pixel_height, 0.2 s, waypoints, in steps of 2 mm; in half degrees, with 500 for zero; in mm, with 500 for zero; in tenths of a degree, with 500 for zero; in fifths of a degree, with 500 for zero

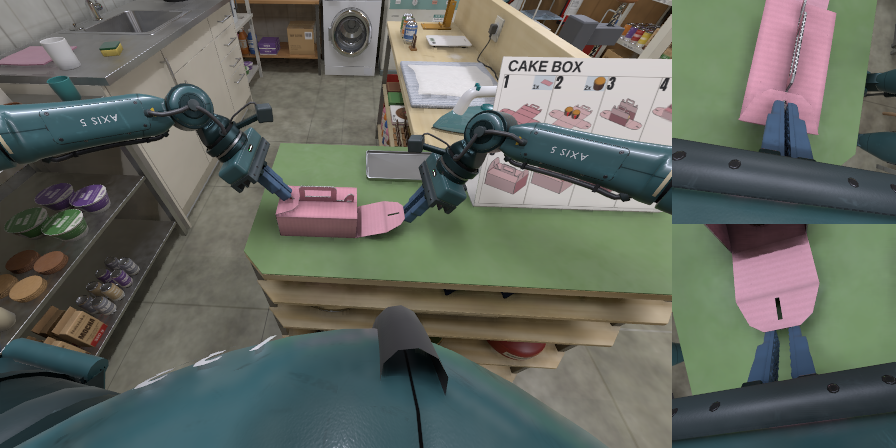R 154 416 389, -43 90 2, 4 0 100, 13. L -104 367 400, 59 81 -2, -4 1 -100, 2. Base. Head 12 49. Camera 1332, 0 76 65, 100 0 0

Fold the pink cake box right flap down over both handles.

R406205467499500485500 L283191482500500500501 B500500500 E500500
